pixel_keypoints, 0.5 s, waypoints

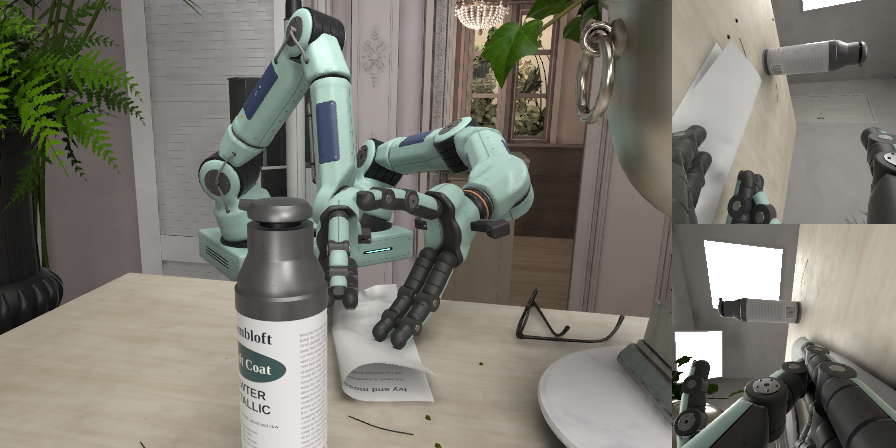R 3 64 697, -1 33 -94, 0 94 33, 0, tips 0 23 176, 15 28 192, -15 27 192. L 57 54 643, -70 39 -60, -18 -91 -38, 152, tips 0 92 177, 15 -91 178, -15 -91 178. Camera 294, 0 -98 -22

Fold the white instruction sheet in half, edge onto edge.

R498539351497589323497613325t500521484i500491499m500489498 L603514501535477501556662502t500500500i500491496m500489495
